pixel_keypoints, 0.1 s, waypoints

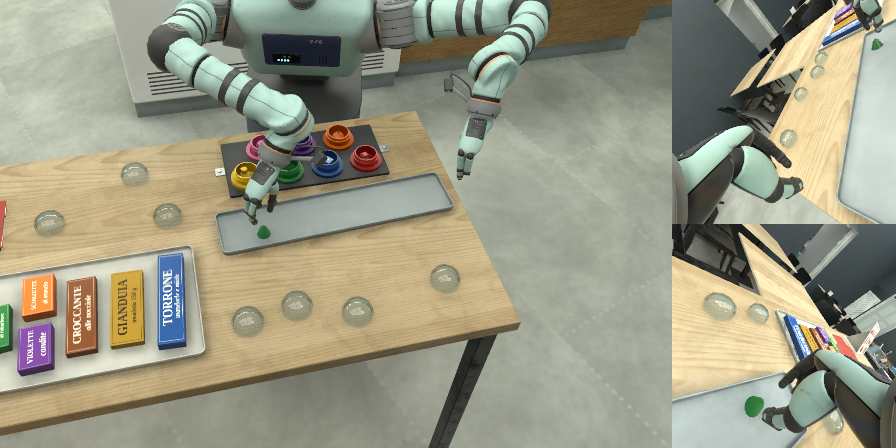R -145 -19 1274, -4 65 76, -65 56 -51, 18, tips 12 18 104, 12 61 106, 5 37 62. L 250 -107 1278, -4 65 76, 27 -72 64, 8, tips 13 -25 105, 13 -54 106, 5 -37 62. Base. Camera 1822, 3 -65 -76

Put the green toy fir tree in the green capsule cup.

R423421502434477503419495500t500500500i500500500m500500499 L636350500626410501623427499t500500500i500499500m500500500
